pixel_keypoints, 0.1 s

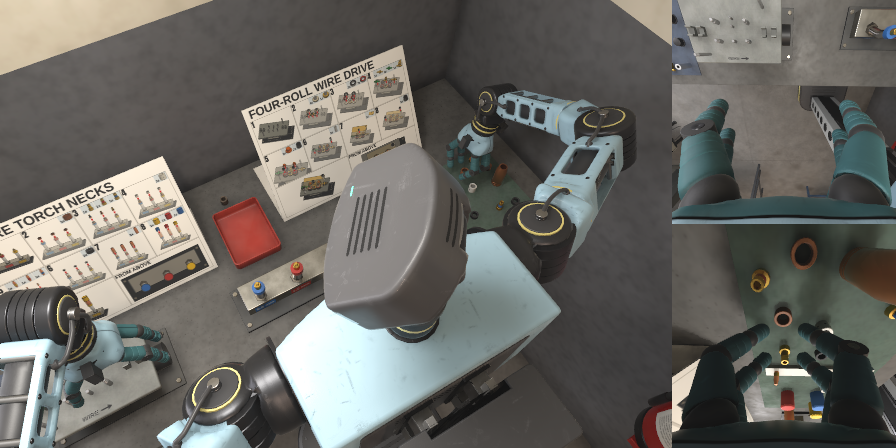R 324 -146 1276, -16 59 79, 52 73 -44, 29, tips 19 -23 131, 19 22 131, -19 23 131, -19 -23 131. L -328 215 745, 2 50 86, 87 -43 23, 112, tips 19 66 131, 19 -66 131, -19 -66 131, -19 66 131. Base. Camera 1079, -2 -50 -86

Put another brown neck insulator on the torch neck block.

R641365505617404506630427503t500500500i500500500m500500500r500499500 L245677500323680500239745500 B500500500
